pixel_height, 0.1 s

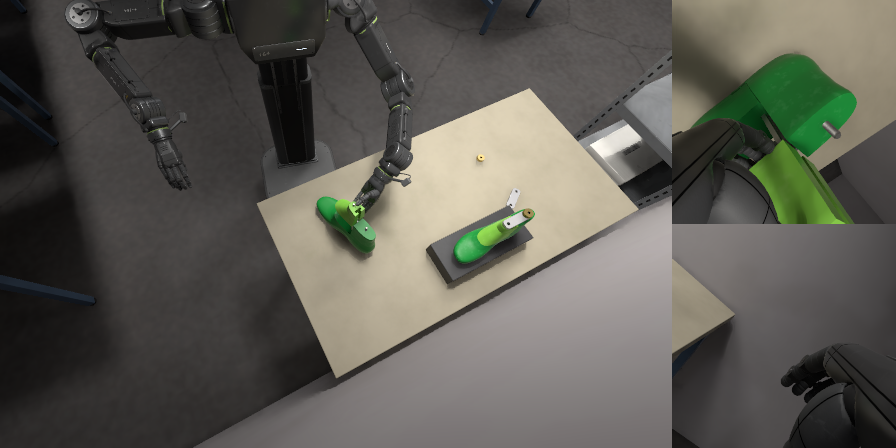R -424 868 489, 14 94 -31, 39 -34 -85, 73, tips 12 -4 105, 17 81 106, 3 82 105, -11 82 102, -23 82 89. L 96 926 414, -73 -3 -69, -1 -100 6, 66, tips 12 -1 104, 18 -80 105, 4 -80 106, -10 -79 103, -23 -80 90. Base. Camera 1099, 3 93 37, 100 -3 0

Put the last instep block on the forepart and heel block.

R185175231500500500499t500500500i500500500m500500501r500500500l500500500 L357209169500500500485t499474498i500512501m500505500r500503500l500501501 B500500500
